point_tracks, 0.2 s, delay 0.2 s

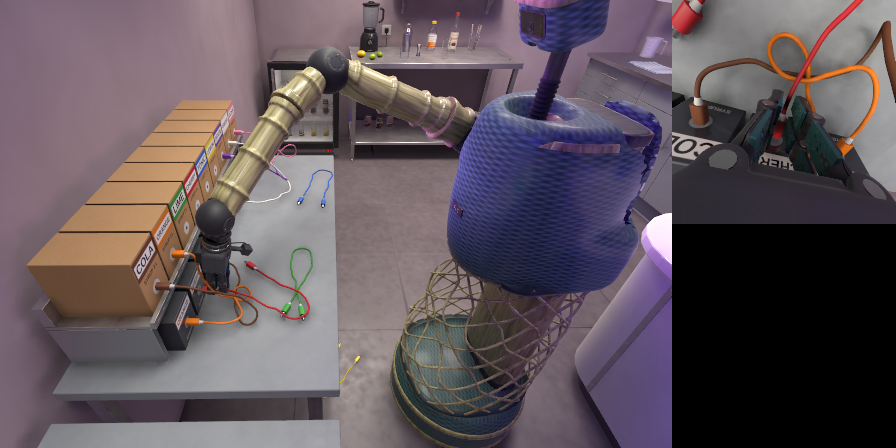R -316 166 964, -17 78 60, 2 61 -79, 15. Base. Camera 1637, 1 -79 -61
0: (216.0, 252.2, 0.892)
1: (218.9, 280.2, 0.978)
2: (215.8, 289.8, 0.951)
base: (0.000, 0.000, 0.000)

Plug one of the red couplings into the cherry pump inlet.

0: (208.2, 251.5, 0.891)
1: (211.3, 281.8, 0.971)
2: (209.4, 287.3, 0.955)
